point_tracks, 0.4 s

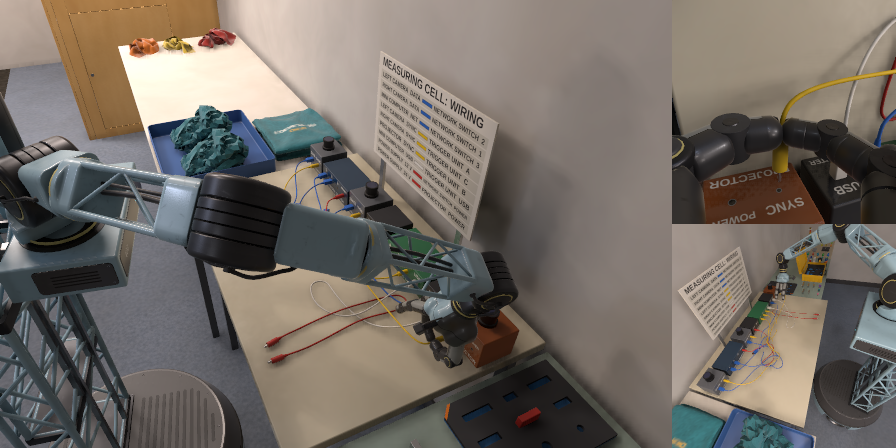R 212 262 1052, -21 58 79, -36 -79 49, 0, tips 0 -13 158, 30 95 176, 0 7 161, -30 95 176. Base. Camera 909, 1 -79 -62
0: (451.9, 317.7, 0.957)
1: (432.4, 344.7, 1.047)
2: (428.3, 336.5, 1.057)
3: (0.000, -0.013, 0.158)
4: (0.030, 0.095, 0.176)
5: (0.000, 0.007, 0.161)
6: (-0.030, 0.095, 0.176)
base: (0.000, 0.000, 0.000)

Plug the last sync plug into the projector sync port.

0: (458.0, 319.8, 0.975)
1: (437.2, 346.9, 1.062)
2: (432.5, 339.0, 1.072)
3: (0.000, -0.001, 0.150)
4: (0.030, 0.094, 0.176)
5: (0.000, -0.013, 0.147)
6: (-0.030, 0.096, 0.176)
